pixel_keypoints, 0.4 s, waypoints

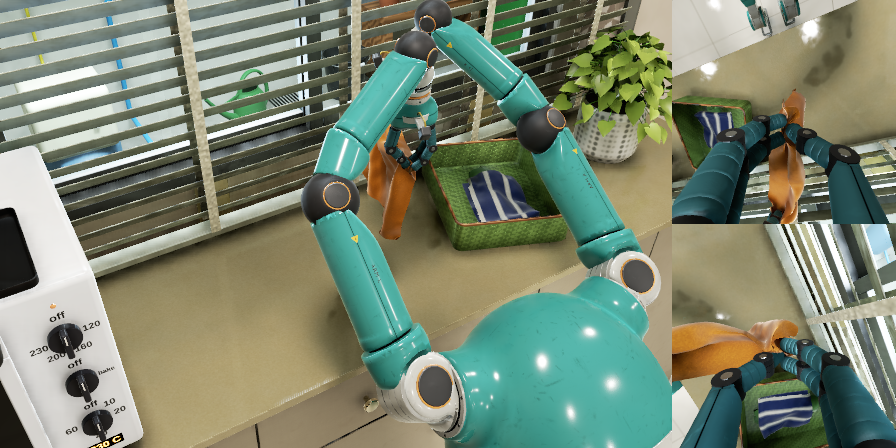R 117 -247 1475, -29 63 71, -12 -77 63, 0, tips 0 -8 146, 12 4 147, -12 3 146. L 145 -122 1313, 4 71 70, -99 14 -8, 0, tips 0 11 146, 12 -5 147, -12 -5 147. Base. Camera 1055, -1 -78 -62

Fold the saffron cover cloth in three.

R573263500554334499552322502t500512495i500492496m500492497 L576327500568405500578403500t500488495i500509496m500510496 B501446499
